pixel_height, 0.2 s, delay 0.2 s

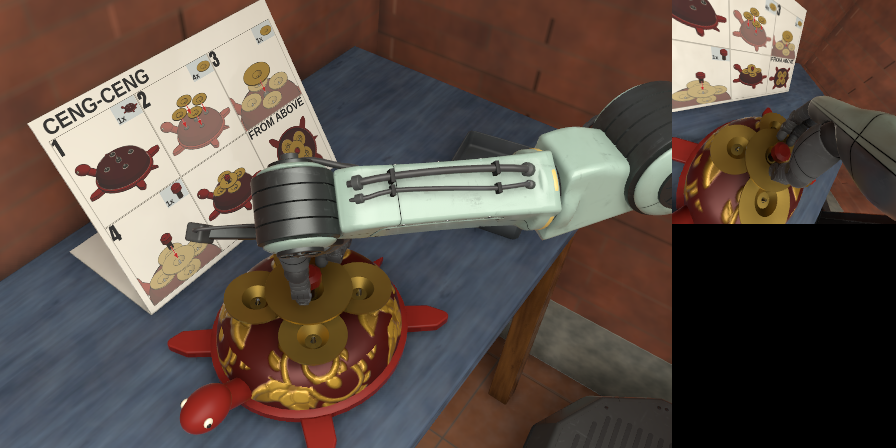R -34 612 518, 0 100 0, 16 0 99, 42, tips 19 25 149, 31 86 150, 8 87 150, -14 48 79. Camera 741, 0 71 70, 100 0 0

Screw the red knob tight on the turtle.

R307273128500437500499t500500500i500500500m500499500r500500500
